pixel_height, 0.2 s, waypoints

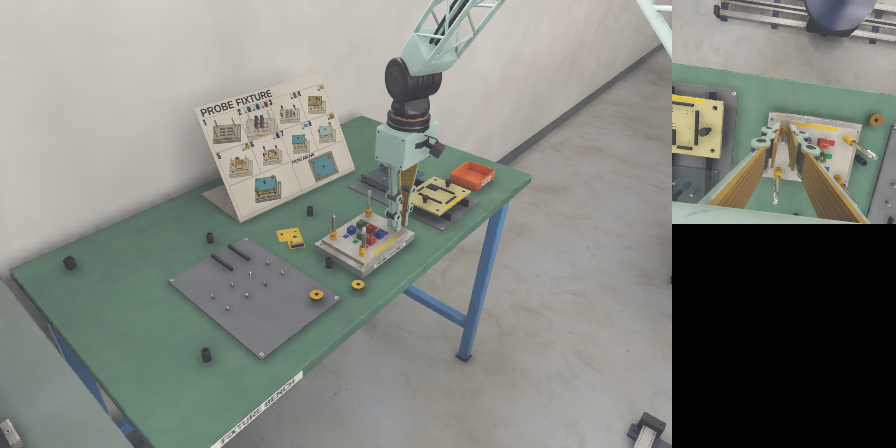R 154 644 945, 0 100 0, -67 0 -74, 15. Base. Camera 710, 1 57 82, 100 -1 0

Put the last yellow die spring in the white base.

R397217066500500500515 B500500500
